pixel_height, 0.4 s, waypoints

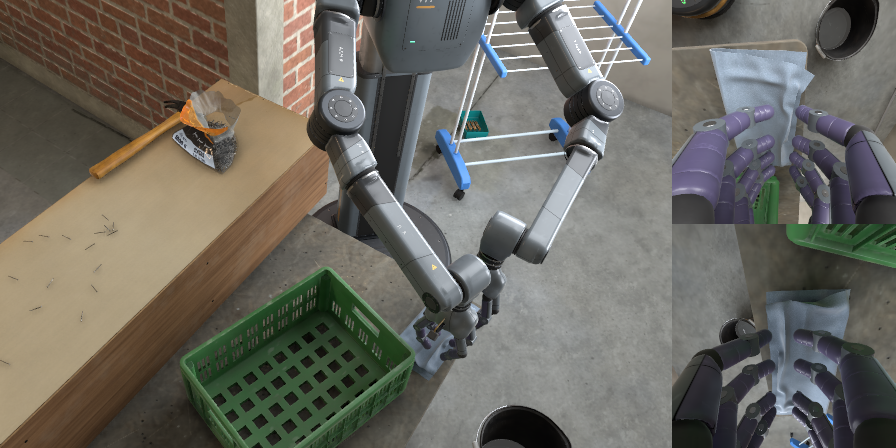R 335 1306 763, 0 100 0, -80 0 61, 26, tips 22 -23 175, 22 22 174, -22 22 174, -22 -22 174. L 395 1302 839, -16 97 -20, 80 0 -61, 26, tips 22 23 175, 22 -22 174, -22 -21 174, -22 21 174. Camera 1354, 5 76 65, 100 -7 0

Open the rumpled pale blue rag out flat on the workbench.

R438347023500501500495t500501500i500499501m500499501r500501501 L459320027499500500497t500499500i500501501m500501501r500499501
